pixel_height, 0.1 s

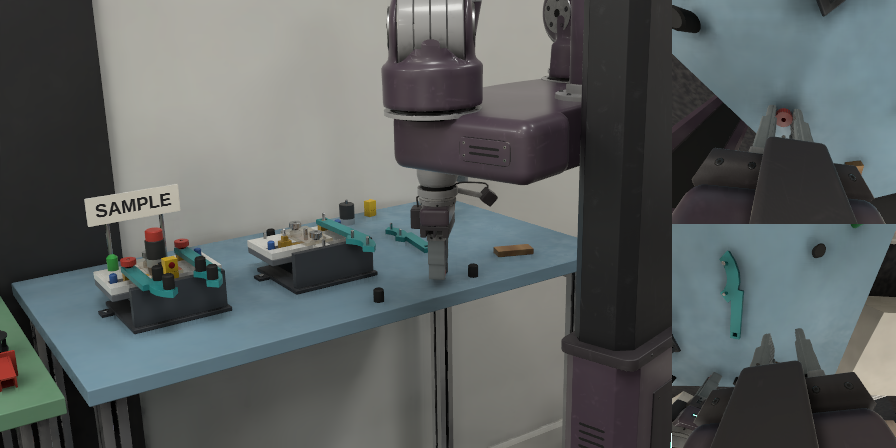R 225 407 1739, 0 100 0, 72 0 69, 32. L 158 505 1456, 0 100 1, 24 -1 97, 23. Base. Camera 527, -1 27 96, 100 5 0

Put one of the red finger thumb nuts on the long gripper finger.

R454177121 L429256043500486500477 B500500500
